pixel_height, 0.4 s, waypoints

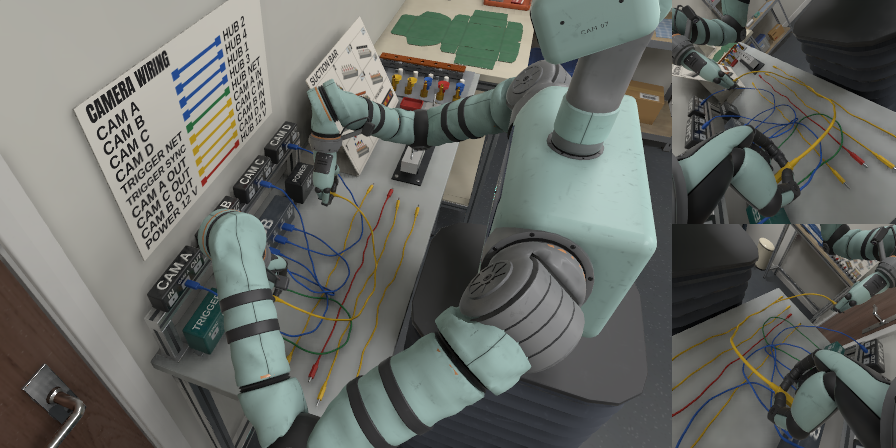R -8 661 722, 14 95 27, -32 30 -90, 0, tips 15 31 90, 16 46 91, 6 38 53. L -107 660 454, -7 96 -28, -34 -29 -90, 0, tips 15 -30 89, 16 -46 91, 6 -37 53. Base. Camera 829, 0 72 70, 100 0 0

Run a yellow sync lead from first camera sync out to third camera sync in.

R294197155500500500501t502517490i504483487 L240281155500500501501t502483490i504517488m500500500 B501501500
